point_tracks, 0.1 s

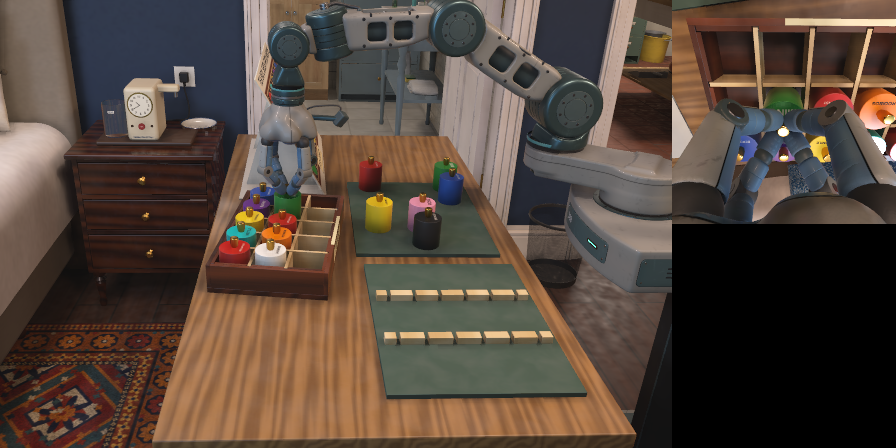R -91 -73 1256, -3 91 42, -76 25 -60, 8, tips 0 -14 156, 13 0 156, 0 13 156, -14 0 155. Base. Camera 585, 2 -90 -43
0: (286.8, 122.4, 1.206)
1: (292.6, 182.5, 1.265)
2: (280.5, 185.7, 1.248)
3: (0.000, -0.014, 0.156)
4: (0.013, 0.000, 0.156)
5: (0.000, 0.013, 0.156)
6: (-0.014, 0.000, 0.155)
base: (0.000, 0.000, 0.000)

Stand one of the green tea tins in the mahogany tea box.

0: (286.7, 125.1, 1.208)
1: (290.8, 185.4, 1.265)
2: (282.2, 187.7, 1.253)
3: (0.000, -0.006, 0.151)
4: (0.000, 0.000, 0.148)
5: (0.000, -0.002, 0.148)
6: (-0.001, 0.000, 0.148)
